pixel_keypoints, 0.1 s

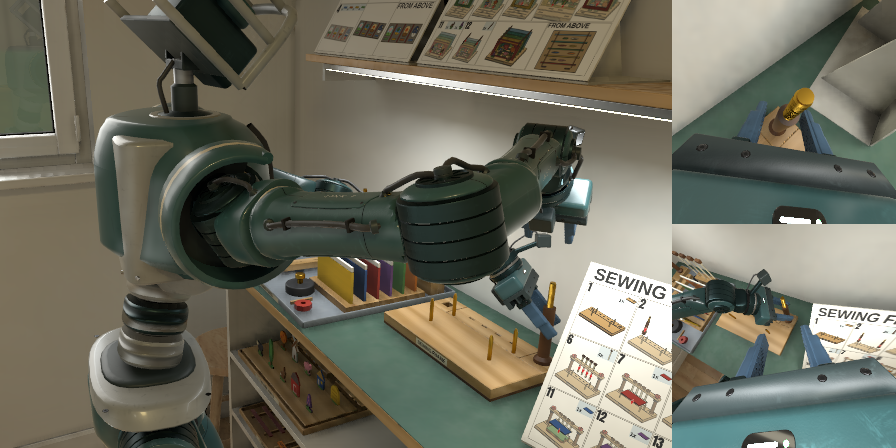R 319 11 954, 30 49 81, 89 15 -42, 47. L 389 183 1155, 61 79 -5, -41 26 -87, 47. Base. Camera 615, 2 -95 -30

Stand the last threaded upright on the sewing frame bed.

L669568500 B500500500
